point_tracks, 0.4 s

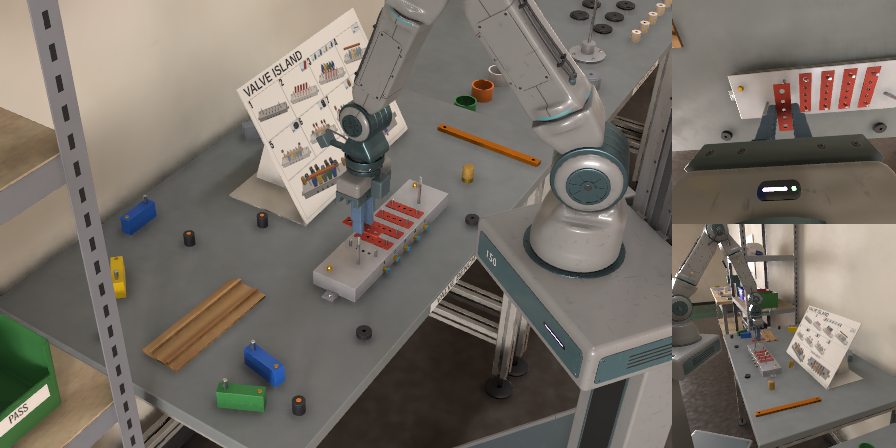R 49 -3 1704, 0 79 61, 56 -51 66, 21. Base. Camera 1148, 0 -79 -62
0: (363.3, 166.7, 1.630)
1: (355.9, 226.9, 1.690)
2: (368.0, 215.5, 1.717)
base: (0.000, 0.000, 0.000)

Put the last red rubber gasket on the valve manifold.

0: (364.4, 180.2, 1.650)
1: (360.1, 236.2, 1.718)
2: (366.0, 230.6, 1.731)
